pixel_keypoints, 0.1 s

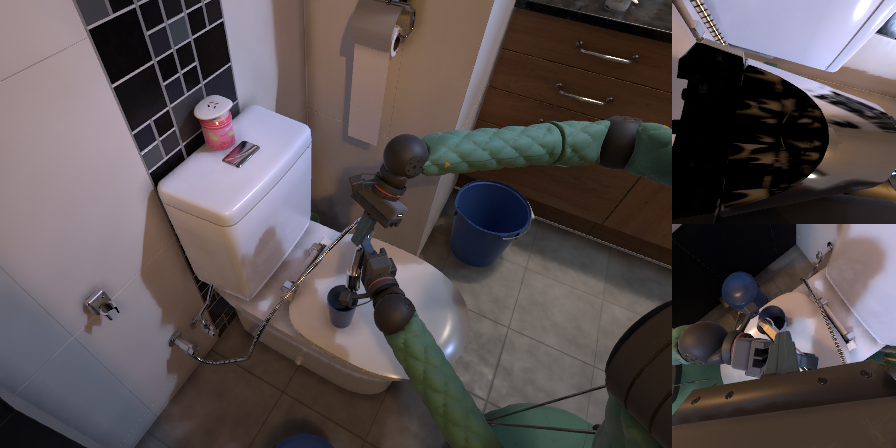R 49 31 913, -42 78 46, -61 -62 49, 0. L 60 38 999, -30 -73 61, 3 -65 -76, 24. Camera 1409, 3 -64 -77

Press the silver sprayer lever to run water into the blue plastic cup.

R547457505 L542583500525518509523525491
